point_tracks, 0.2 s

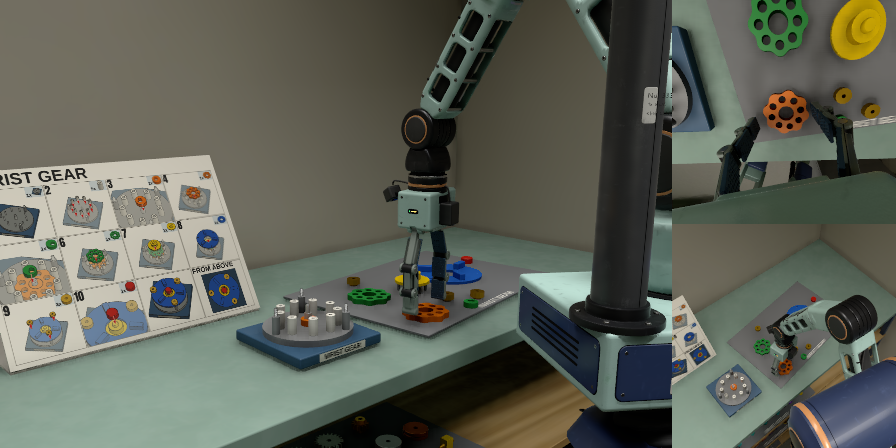R 150 122 1154, 0 98 19, 57 -16 81, 90. Base. Camera 386, 0 -98 -19
0: (425.6, 225.4, 1.131)
1: (408.3, 303.5, 1.110)
2: (438.6, 287.6, 1.198)
base: (0.000, 0.000, 0.000)

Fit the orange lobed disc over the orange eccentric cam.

0: (426.6, 227.5, 1.134)
1: (409.4, 305.5, 1.113)
2: (439.5, 289.4, 1.201)
